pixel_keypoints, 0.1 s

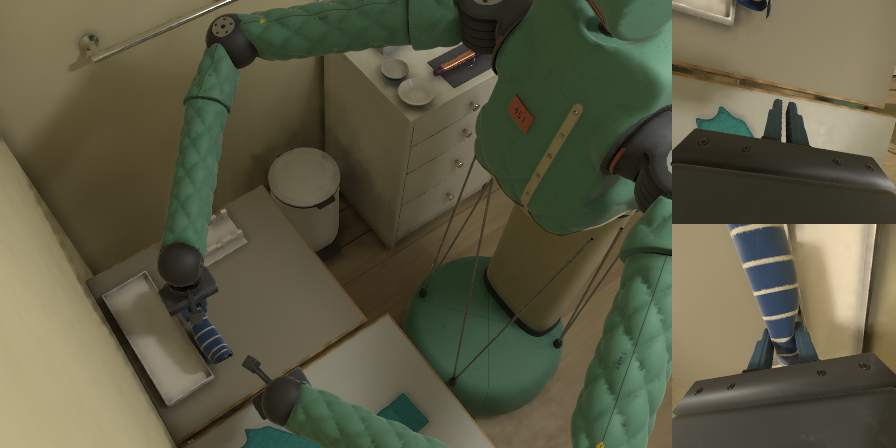R -310 192 1451, -5 55 83, -83 44 -34, 28. L -122 337 1371, -17 11 98, 83 -52 20, 7. Base. Camera 2224, 0 -53 -85

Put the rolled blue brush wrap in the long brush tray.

R341590500358622499341636501 L446752500447733501434747500 B500500500
